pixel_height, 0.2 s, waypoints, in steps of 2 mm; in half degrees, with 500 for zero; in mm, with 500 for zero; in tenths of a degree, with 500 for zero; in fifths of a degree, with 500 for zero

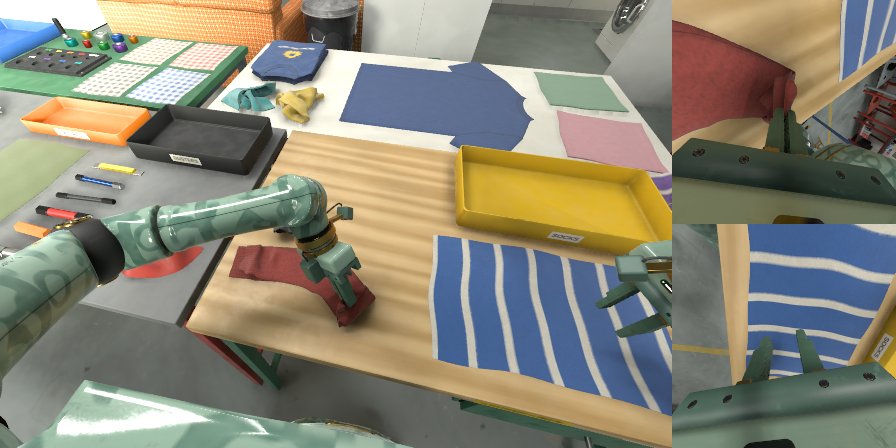R 421 424 156, 0 100 0, -14 0 99, 33. L 22 503 221, 39 83 -39, 59 -55 -59, 3. Base. Head 10 52. Camera 1405, 0 79 62, 100 0 0

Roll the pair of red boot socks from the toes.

R617315491500500500500 L343295447493500493501 B500500500
